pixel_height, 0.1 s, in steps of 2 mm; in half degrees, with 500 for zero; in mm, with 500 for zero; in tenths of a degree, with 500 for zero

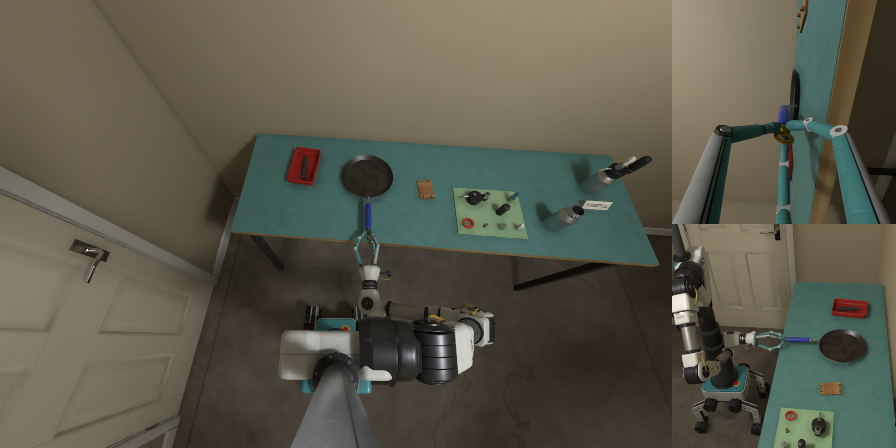R 135 1001 407, 4 0 100, -46 89 2, 11, tips 0 -11 199, 11 4 199, -11 6 199. Base. Camera 1904, 0 91 41, 100 0 0

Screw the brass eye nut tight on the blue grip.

R368232451503500573489t500514495i479496492m519486491 B500500500
